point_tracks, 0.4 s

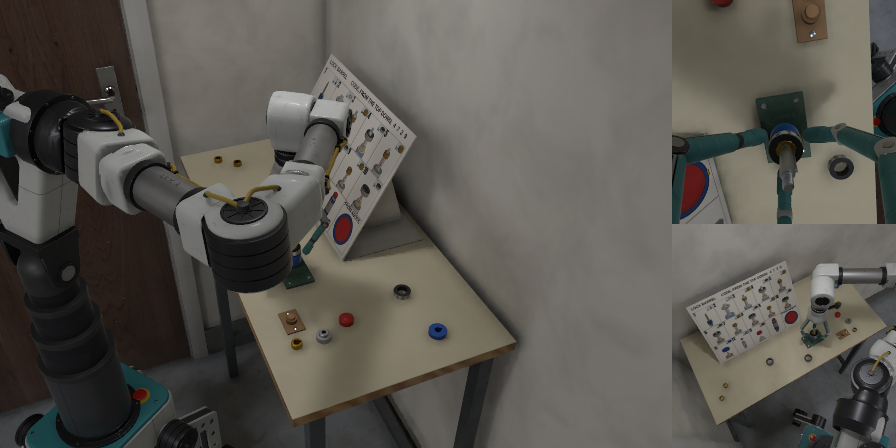R -84 45 1263, -3 78 63, -96 -20 20, 40, tips 0 -25 199, 24 15 199, -22 14 199. Base. Camera 875, 0 -79 -61
0: (291.2, 196.6, 1.188)
1: (306.7, 248.9, 1.256)
2: (277.7, 242.6, 1.269)
3: (0.000, -0.025, 0.199)
4: (0.024, 0.015, 0.199)
5: (-0.022, 0.014, 0.199)
base: (0.000, 0.000, 0.000)

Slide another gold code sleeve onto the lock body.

0: (291.1, 194.5, 1.185)
1: (307.4, 247.2, 1.253)
2: (276.8, 240.6, 1.266)
3: (0.000, -0.028, 0.199)
4: (0.025, 0.014, 0.199)
5: (-0.024, 0.014, 0.199)
